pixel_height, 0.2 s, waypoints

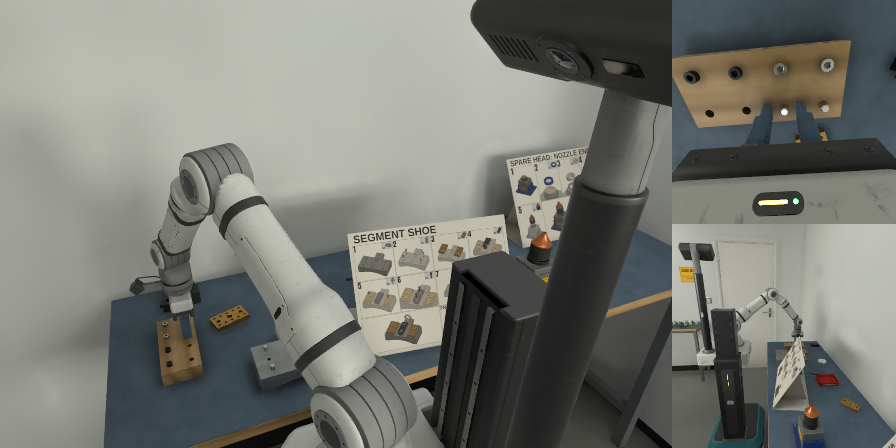R -370 756 866, 0 100 1, -37 -1 93, 28. Base. Camera 806, 0 47 88, 100 0 0

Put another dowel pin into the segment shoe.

R186327050500501500472 B501500500
